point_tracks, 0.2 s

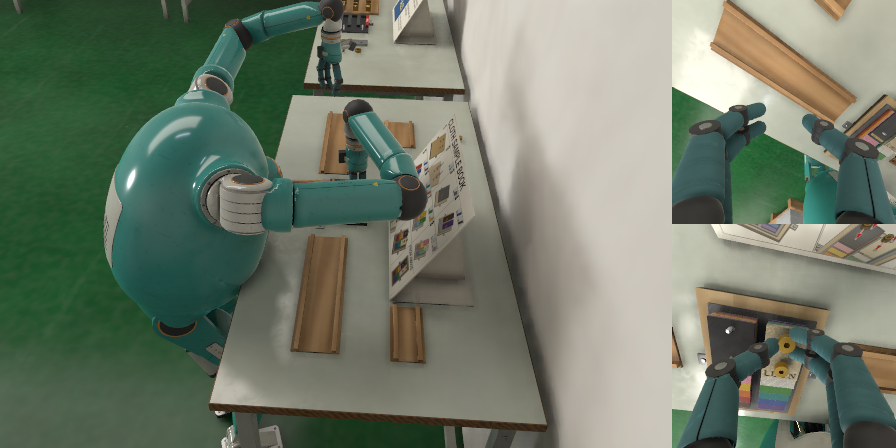R 50 -85 1504, -1 77 64, 15 63 -76, 8, tips 0 -13 144, 12 14 146, -12 12 146. L -16 -417 1705, -1 77 64, 44 57 -69, 40, tips 0 29 145, 12 -28 146, -12 -28 146. Base. Camera 1813, 1 -77 -64
0: (355.5, 153.4, 1.427)
1: (352.9, 188.3, 1.515)
2: (354.7, 194.4, 1.493)
3: (0.000, -0.013, 0.144)
4: (0.012, 0.014, 0.146)
5: (-0.012, 0.012, 0.146)
10: (330.1, 47.9, 1.629)
11: (334.1, 90.2, 1.685)
12: (325.5, 82.2, 1.726)
13: (0.000, 0.029, 0.145)
14: (0.012, -0.028, 0.146)
15: (-0.012, -0.028, 0.146)
base: (0.000, 0.000, 0.000)

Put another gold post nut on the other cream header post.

0: (355.4, 153.7, 1.426)
1: (353.1, 189.5, 1.510)
2: (354.5, 193.9, 1.495)
3: (0.000, -0.005, 0.141)
4: (0.012, 0.006, 0.143)
5: (-0.012, 0.005, 0.144)
13: (0.000, 0.029, 0.146)
14: (0.012, -0.027, 0.146)
